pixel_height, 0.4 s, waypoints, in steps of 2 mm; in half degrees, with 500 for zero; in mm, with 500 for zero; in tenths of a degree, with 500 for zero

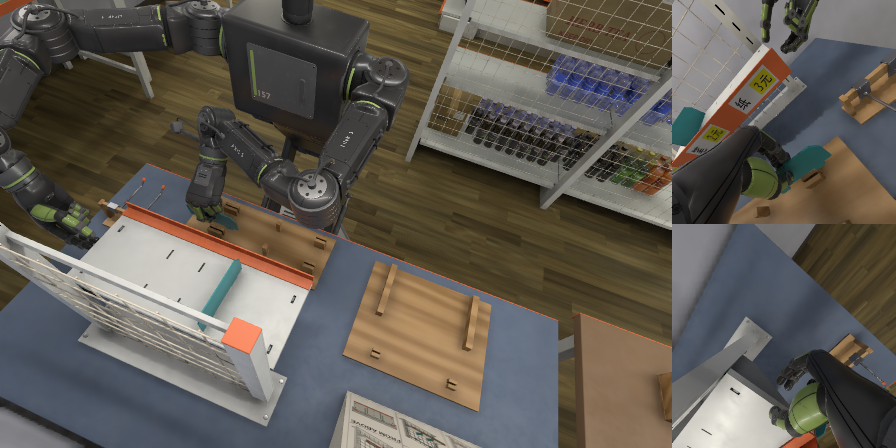R -419 641 362, 86 39 -34, -38 92 10, 30, tips 15 24 124, 23 69 126, 6 69 126, -10 40 66, -22 40 59. L -226 726 498, 10 99 -4, 35 0 94, 0, tips 15 -41 124, 23 -54 125, 6 -54 124, -10 -43 56, -22 -41 51. Base. Camera 1632, 9 83 56, 99 -11 0

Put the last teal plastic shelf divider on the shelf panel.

R087236495500500500501t500500500i500500500m500501500r500500500l500500499 L195171530500511501500t503482492i499509496m500508496r500501500l501501501 B500500500
